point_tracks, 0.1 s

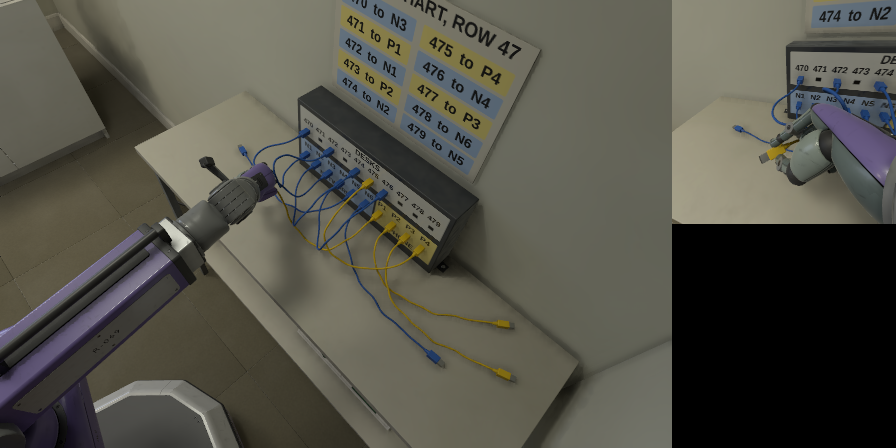R -211 -103 963, -48 4 88, 74 -53 42, 0, tips 11 38 120, 29 54 121, 7 32 70, -8 29 64, -17 31 56. Base. Camera 873, 5 -56 -82
0: (261.5, 171.9, 0.857)
1: (241.9, 181.6, 0.958)
2: (248.9, 177.5, 0.967)
3: (0.011, 0.038, 0.120)
4: (0.029, 0.054, 0.121)
5: (0.007, 0.032, 0.070)
6: (-0.008, 0.029, 0.064)
7: (-0.017, 0.031, 0.056)
base: (0.000, 0.000, 0.000)

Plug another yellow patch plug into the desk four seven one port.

0: (263.1, 162.7, 0.841)
1: (249.7, 169.1, 0.950)
2: (257.8, 166.3, 0.956)
3: (0.018, 0.055, 0.113)
4: (0.020, 0.039, 0.115)
5: (0.007, 0.033, 0.070)
6: (-0.008, 0.029, 0.063)
7: (-0.016, 0.031, 0.057)
